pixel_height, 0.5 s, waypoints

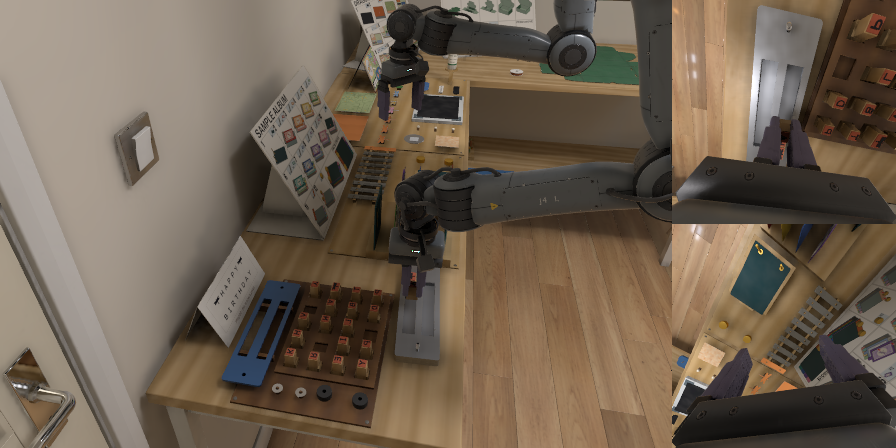R 150 526 1220, 0 100 0, -84 0 -55, 94. L 133 678 734, 0 100 0, -99 0 16, 15. Base. Camera 735, -1 58 81, 100 2 0

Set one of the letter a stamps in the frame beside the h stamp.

R399108210 L411290047500500500485 B500500500
